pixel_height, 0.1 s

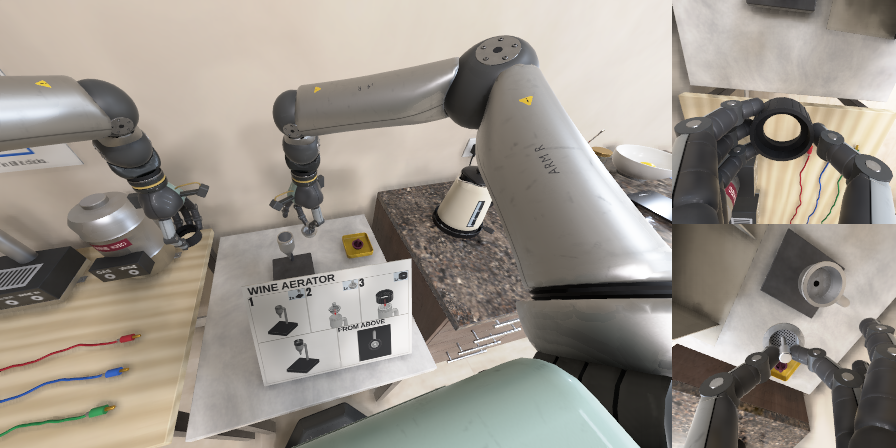R -76 445 447, -2 100 2, -73 -3 69, 6, tips 0 -12 144, 23 78 145, 0 12 146, -23 78 145. L -373 415 376, 0 100 0, 24 0 -97, 51, tips 0 33 145, 23 -28 146, 0 -36 147, -23 -26 145. Base. Camera 734, 0 71 71, 100 0 0

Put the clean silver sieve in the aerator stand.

R292216316501499501494t500518491i500500500m500471484r500500500 L185233319500500500485t500473492i500511498m500520496r500512497 B500500500
